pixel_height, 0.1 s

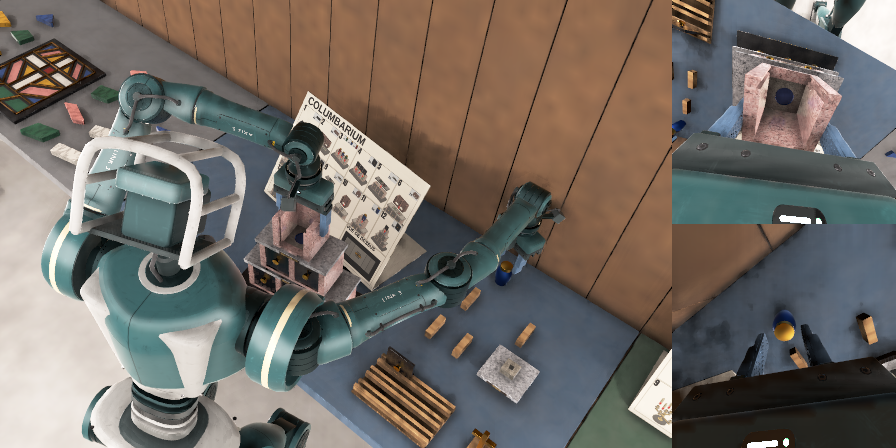R 456 1223 964, 0 100 0, 50 0 -86, 47. L -25 1028 901, 0 100 0, -86 0 51, 88. Base. Camera 1308, 3 75 66, 100 -4 0

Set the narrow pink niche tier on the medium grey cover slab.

R508259085 L302219280500500500515 B500500500
